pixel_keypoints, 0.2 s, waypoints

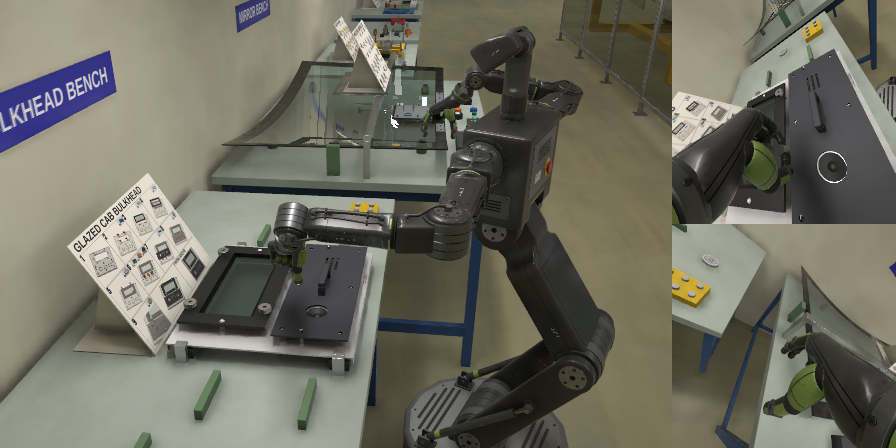R 352 -308 2131, 1 90 43, -93 -15 33, 81, tips 15 -1 125, 24 94 126, 7 95 125, -10 40 66, -21 40 59. L -89 121 1387, 1 89 47, 20 45 -87, 6, tips 18 -32 106, 18 -60 108, 7 -45 63, -10 -43 55, -22 -42 50. Base. Camera 846, -1 -90 -43

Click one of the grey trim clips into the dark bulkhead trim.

R603313500614367501588362499t500499500m500500500r500500500l500500500 L448524469451600472450593468t501496498i501507497r500500500l500500500 B500500500
